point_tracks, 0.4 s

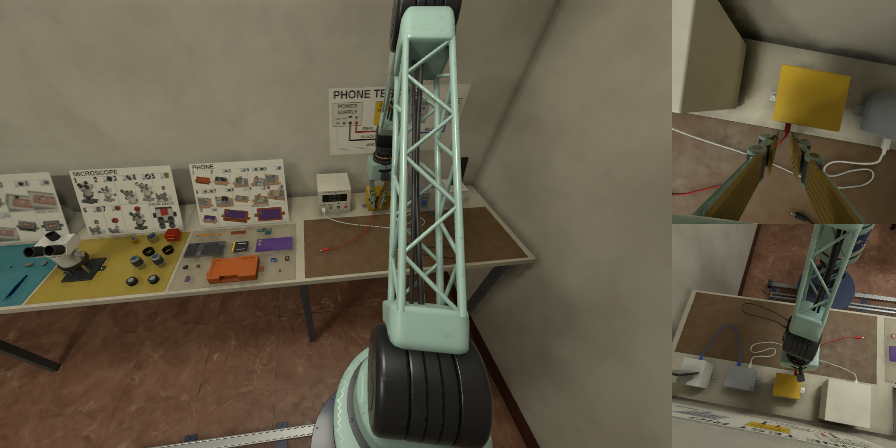R 198 -100 1186, 0 72 70, 99 -10 11, 23. Base. Camera 830, 0 -72 -69
0: (378.8, 181.8, 1.102)
1: (371.3, 202.8, 1.183)
2: (379.8, 202.0, 1.188)
base: (0.000, 0.000, 0.000)

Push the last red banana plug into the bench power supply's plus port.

0: (369.3, 187.8, 1.046)
1: (361.4, 211.2, 1.118)
2: (372.2, 206.7, 1.141)
